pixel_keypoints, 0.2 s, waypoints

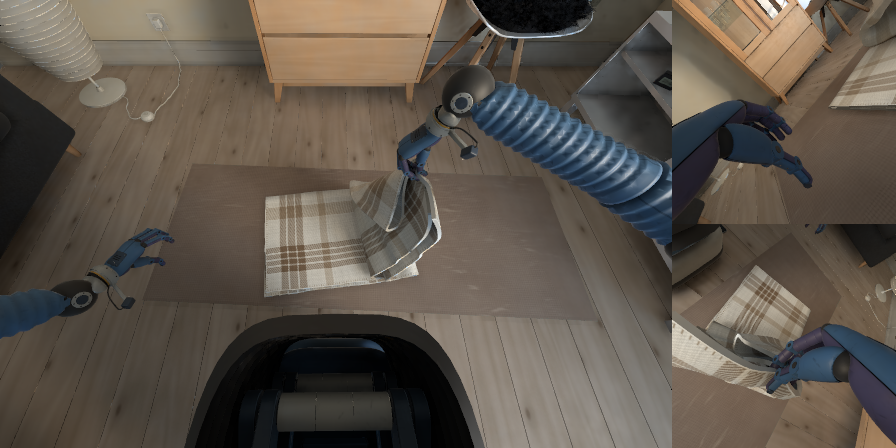R 228 -138 647, 36 41 84, -93 8 36, 3, tips 12 28 144, 24 44 143, 4 48 144, -11 44 138. L -566 93 776, 13 2 99, -31 95 2, 65, tips 15 -2 143, 23 -82 142, 6 -82 142, -11 -83 137. Camera 981, 1 -42 -91

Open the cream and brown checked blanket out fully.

R608371490610418492603419488t506537494i494481490m501485492r500499499 L292547500325557500333524500t500501500i499499499m500500500r500500500
